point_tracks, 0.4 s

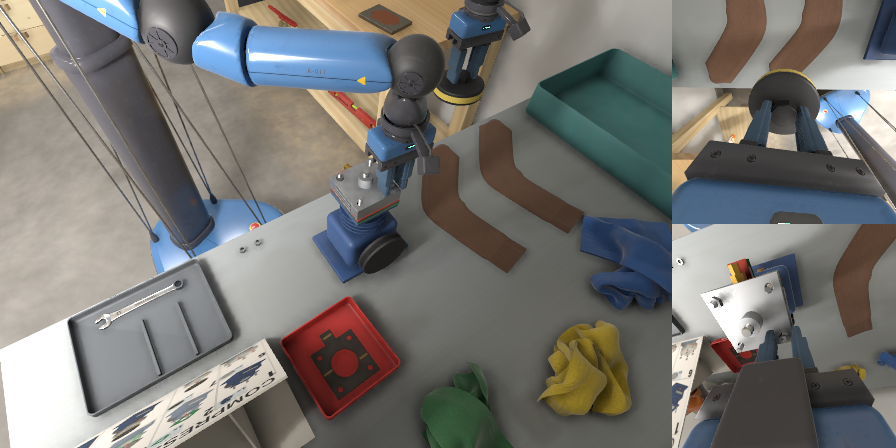R 98 -72 671, 0 57 82, 89 -38 27, 23. L 264 -315 804, 0 57 82, -93 31 -21, 36. Base. Camera 1589, 0 -57 -82
0: (401.5, 128.8, 0.573)
1: (380.8, 186.2, 0.666)
2: (401.9, 177.5, 0.677)
10: (479.5, 13.2, 0.706)
11: (450.2, 74.8, 0.798)
12: (473.2, 68.8, 0.810)
base: (0.000, 0.000, 0.000)

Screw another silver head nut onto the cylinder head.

0: (401.6, 128.3, 0.572)
1: (387.8, 184.6, 0.667)
2: (395.6, 178.6, 0.675)
10: (479.4, 12.8, 0.705)
11: (457.6, 72.6, 0.802)
12: (465.8, 70.5, 0.806)
